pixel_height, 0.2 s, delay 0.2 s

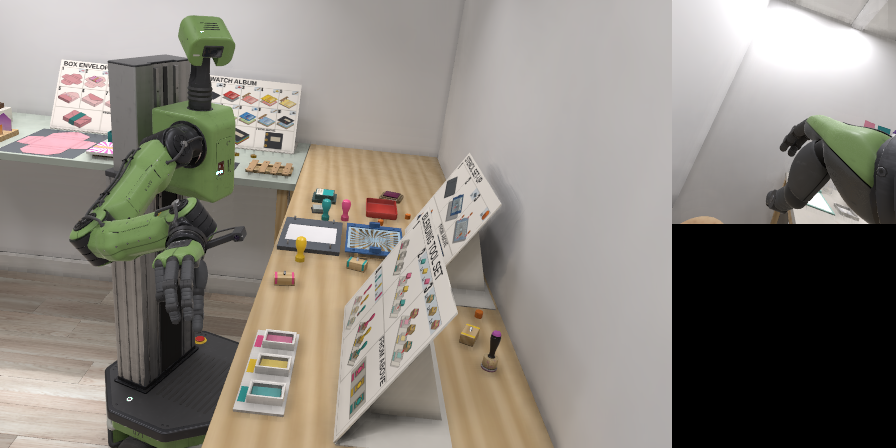R -166 460 703, 23 68 -70, -12 -69 -71, 60, tips 15 10 124, 24 85 125, 6 86 125, -10 40 66. Base. Camera 675, 4 39 92, 100 -10 0

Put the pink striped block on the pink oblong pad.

R212281267476473501504t501497500i500502500m500500500r500500500 B500500500
